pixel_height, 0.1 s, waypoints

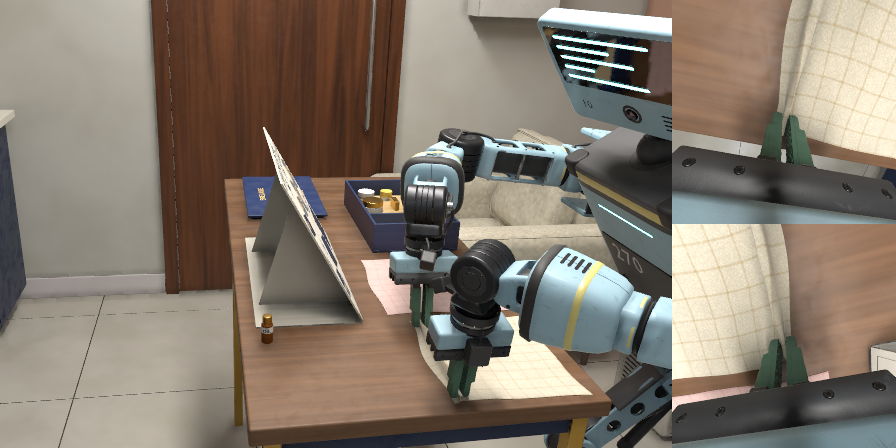R 176 573 1058, 2 99 -14, -98 0 -18, 7. L 209 574 851, -3 99 14, 98 0 18, 7. Base. Camera 589, 1 35 94, 100 -4 0

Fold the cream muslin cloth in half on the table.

R425307039500499500498 L465374037500501500498 B500500500
